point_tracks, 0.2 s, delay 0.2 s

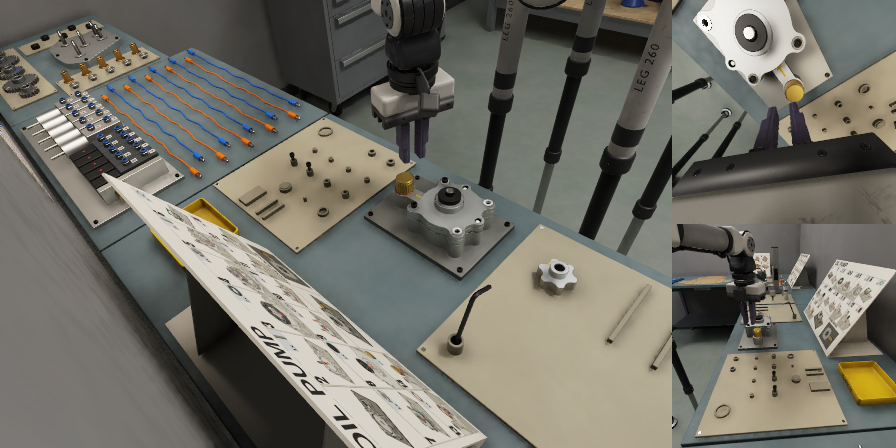R 123 -116 700, 12 69 71, -93 33 -16, 17. Base. Camera 527, -13 -69 -71
0: (411.3, 81.9, 0.615)
1: (421.4, 147.2, 0.703)
2: (400.9, 154.1, 0.697)
base: (0.000, 0.000, 0.000)

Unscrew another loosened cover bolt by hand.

0: (444.8, 93.4, 0.599)
1: (452.6, 160.7, 0.684)
2: (429.4, 164.4, 0.685)
